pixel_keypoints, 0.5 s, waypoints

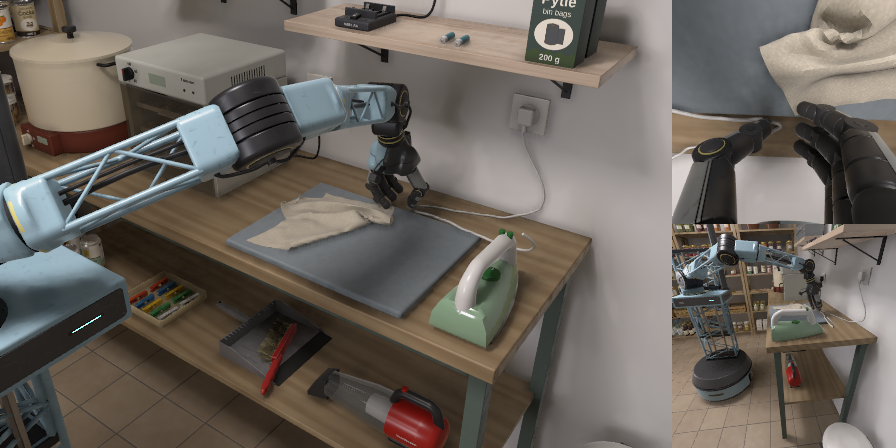R 157 -66 1552, 19 69 70, -80 -30 51, 30, tips 0 -28 176, 30 25 178, 0 25 178, -30 25 178. Camera 1631, 0 -87 -50

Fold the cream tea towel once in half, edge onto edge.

R558397510572457510556450508t500500500i500503502m500500500r500500499
